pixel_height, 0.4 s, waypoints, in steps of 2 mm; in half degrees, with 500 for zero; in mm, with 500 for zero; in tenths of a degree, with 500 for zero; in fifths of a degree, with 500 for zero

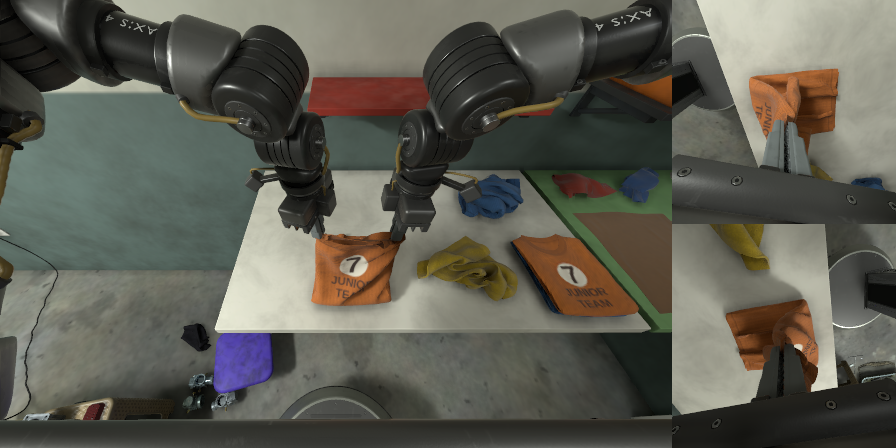R 121 371 303, -4 100 3, 0 3 -100, 3. L -36 372 309, 11 99 7, 37 -11 92, 3. Base. Head 0 49. Camera 1392, 0 75 66, 100 0 0

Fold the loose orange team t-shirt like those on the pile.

R399231506499500504497 L324230505504532493497 B500500500
